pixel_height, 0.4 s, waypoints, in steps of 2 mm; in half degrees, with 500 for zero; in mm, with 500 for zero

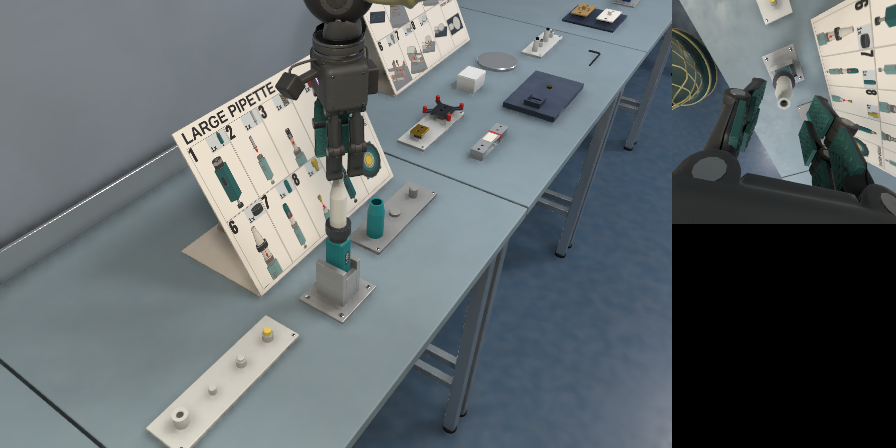R 3 473 708, 0 100 0, -28 0 96, 48. Camera 1554, 0 65 76, 100 0 0

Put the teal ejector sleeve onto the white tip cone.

R346134548
